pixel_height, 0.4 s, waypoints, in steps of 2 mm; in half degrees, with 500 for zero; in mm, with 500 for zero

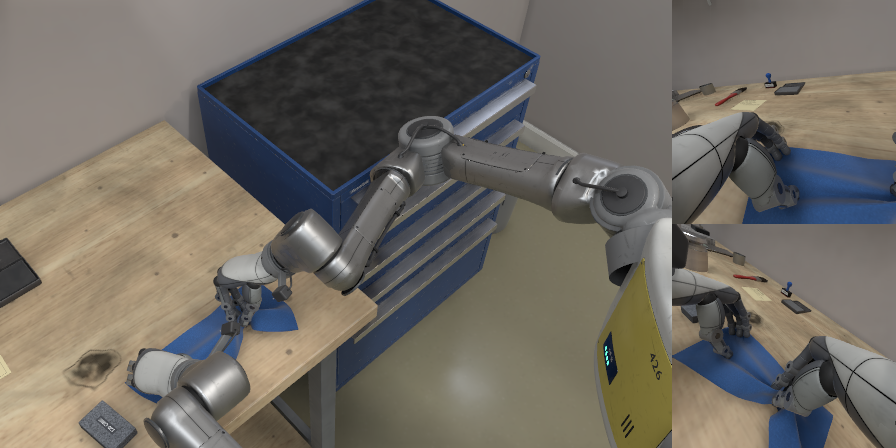R -161 1024 670, -9 98 -19, -94 -2 35, 0, tips 17 40 136, 27 56 136, 6 56 136, -11 52 131. L -264 1044 578, -2 91 42, 98 10 -17, 45, tips 13 -19 134, 25 -80 135, 7 -81 135, -11 -81 131. Camera 1964, 1 76 65, 100 -1 0

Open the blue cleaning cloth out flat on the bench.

R240313472500500500501t501507498i498494498m500498499r500500500 L171371457500500500486t501490499i499506499m500503500r500508500
